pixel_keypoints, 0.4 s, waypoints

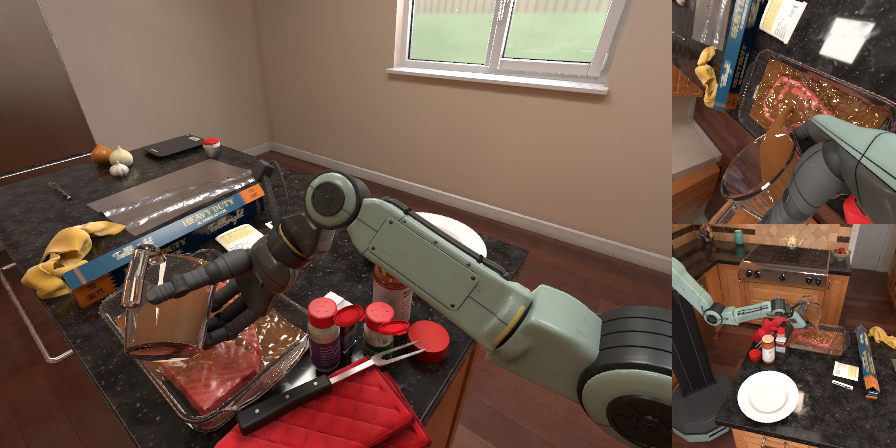R -210 118 471, -85 42 -33, -7 52 85, 95, tips 20 -12 147, 27 103 150, 5 101 150, -17 95 145. Camera 485, -3 -85 -53

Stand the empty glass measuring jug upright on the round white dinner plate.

R426568513333599528354647484t500527505i500476498m501485497r501498500
